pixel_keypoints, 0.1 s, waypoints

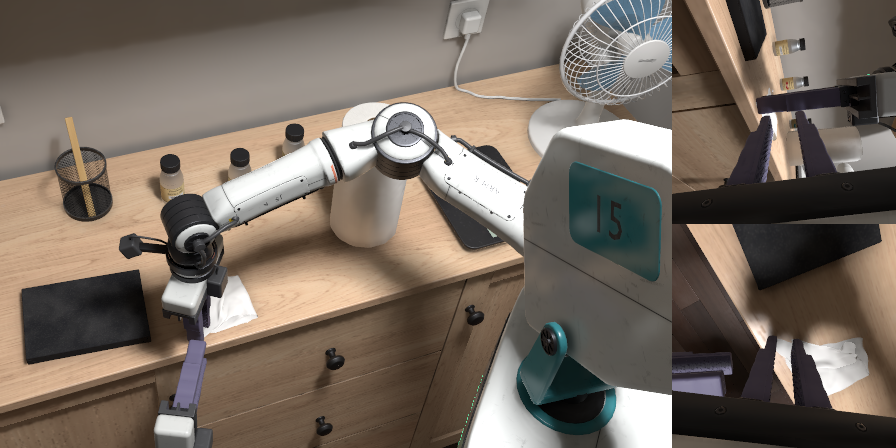R -210 159 1302, -8 62 78, 23 -75 62, 19. L -202 194 1233, 7 -70 71, 9 -71 -70, 30. Camera 1962, 9 -65 -76

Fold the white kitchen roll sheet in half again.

R360585504361661507366642501 L345804500361682500361712500
